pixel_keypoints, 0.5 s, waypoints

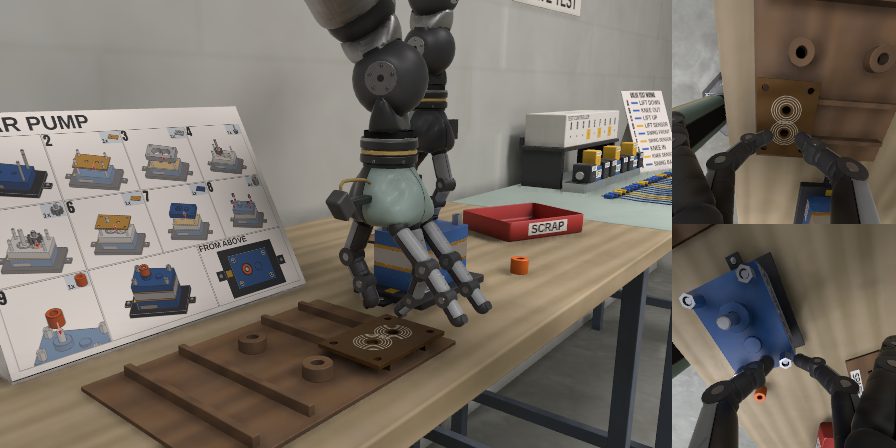R 137 -28 937, 0 98 21, -51 -18 84, 21, tips 0 -20 145, 23 103 129, 0 19 147, -23 102 129. L 55 81 661, 0 98 21, -74 -14 65, 23, tips 0 21 145, 23 -103 129, 0 -20 146, -23 -103 129. Base. Camera 287, -1 -98 -21

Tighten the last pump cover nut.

R589355500591473510582470491t500507500i500502498m500490497r500501499 L551447500535603498563615502t500500500i500500500m500500500r500499500 B500500500
